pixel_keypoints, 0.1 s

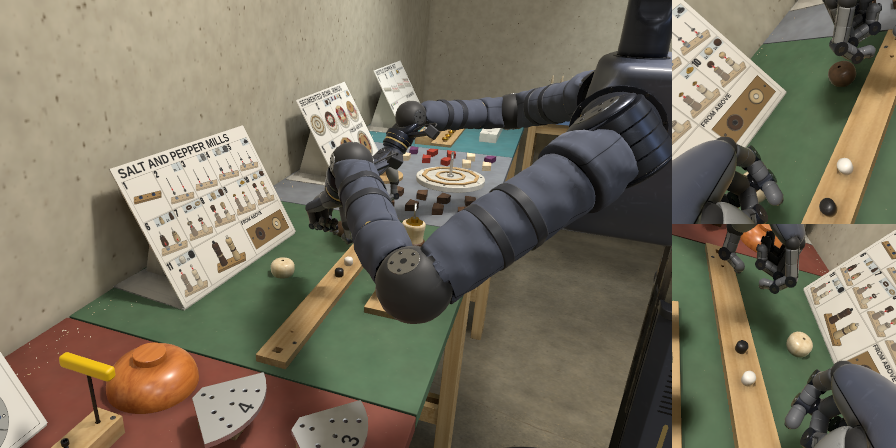R 102 -42 1268, 5 96 28, -87 18 -47, 14, tips 17 27 106, 17 67 108, 6 44 74, -10 40 66, -22 39 59. L 7 31 1092, 11 89 45, 50 34 -80, 13, tips 18 -27 107, 17 -67 108, 6 -43 74, -9 -40 66, -21 -39 60. Base. Camera 579, 2 -92 -39

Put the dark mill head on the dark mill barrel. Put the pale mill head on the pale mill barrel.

R530396534537468536525472533t500500500i500501500m500500500r500500500l500500500 L476442524486527524478518523t500500500i500500500m500500500r500500500l500499500 B500500500
